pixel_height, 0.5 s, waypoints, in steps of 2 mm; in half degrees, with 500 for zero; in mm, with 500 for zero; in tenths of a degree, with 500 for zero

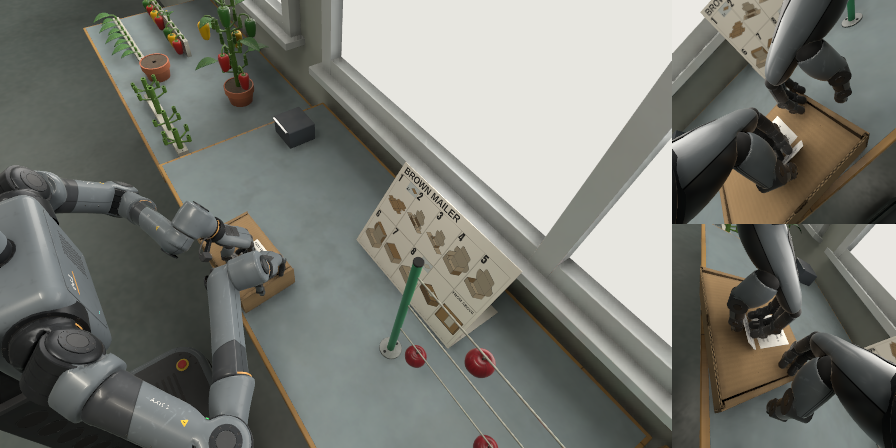R -171 997 560, -1 100 -9, 20 9 97, 48, tips 16 14 124, 26 79 125, 6 78 125, -15 79 121. L -252 999 623, -15 99 -7, -89 -17 -42, 12, tips 20 -30 122, 25 -60 124, 6 -58 124, -13 -54 120. Base. Camera 1895, 1 80 60, 100 -2 0

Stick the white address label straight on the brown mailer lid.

R265281448499500500502t501500500i500501500m500503500r500500500 L246255451500500501520t497509501i501490501m500488501r499489500 B500500500
